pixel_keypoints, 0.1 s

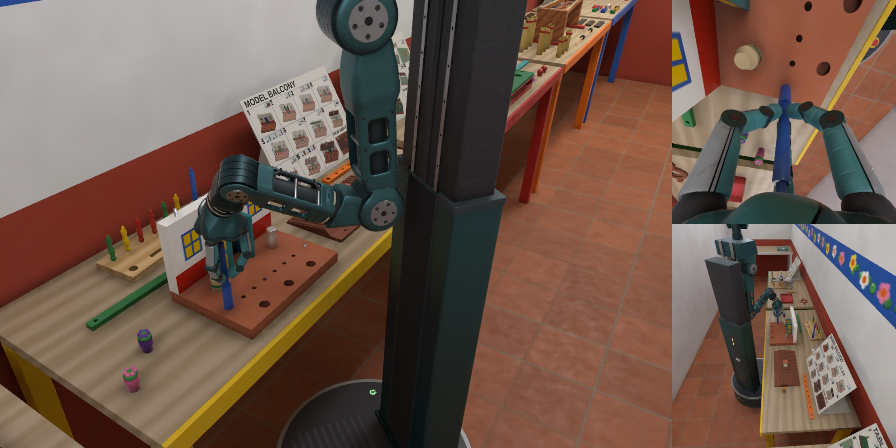R -220 94 1087, -4 86 51, 67 40 -63, 9, tips 0 -12 152, 10 6 152, -12 7 153. Base. Camera 774, 0 -85 -53

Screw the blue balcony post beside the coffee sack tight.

R384491500386565498391573502t500504498i494497497m507497497 B500500500
